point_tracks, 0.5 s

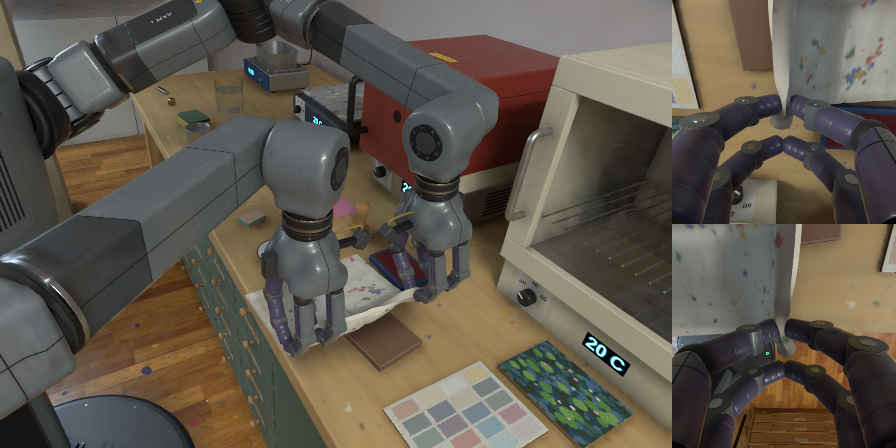R -47 153 653, -7 84 54, 52 50 -69, 1, tips 22 -12 174, 22 8 173, -22 7 173, -22 -7 173. L 144 96 751, 4 80 60, -52 -50 70, 2, tips 22 12 175, 22 -10 174, -22 -8 174, -22 7 174. Camera 568, 5 -83 -56
0: (304.2, 265.3, 0.587)
1: (297.6, 328.3, 0.660)
2: (304.8, 338.3, 0.645)
3: (0.022, -0.012, 0.174)
4: (0.022, 0.008, 0.173)
5: (-0.022, 0.007, 0.173)
6: (-0.022, -0.007, 0.173)
10: (431.4, 223.1, 0.679)
11: (420.8, 278.8, 0.759)
12: (429.7, 286.9, 0.744)
13: (0.022, 0.012, 0.175)
14: (0.022, -0.010, 0.174)
15: (-0.022, -0.008, 0.174)
16: (-0.022, 0.007, 0.174)

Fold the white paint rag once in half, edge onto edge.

0: (288.3, 236.3, 0.609)
1: (283.8, 300.7, 0.681)
2: (290.1, 309.3, 0.667)
3: (0.022, 0.005, 0.166)
4: (0.022, -0.014, 0.162)
5: (-0.022, -0.015, 0.162)
6: (-0.022, 0.015, 0.162)
10: (414.3, 199.7, 0.701)
11: (406.0, 256.4, 0.781)
12: (413.7, 263.2, 0.767)
13: (0.022, 0.002, 0.171)
14: (0.022, 0.003, 0.169)
15: (-0.022, 0.002, 0.170)
16: (-0.022, -0.003, 0.170)
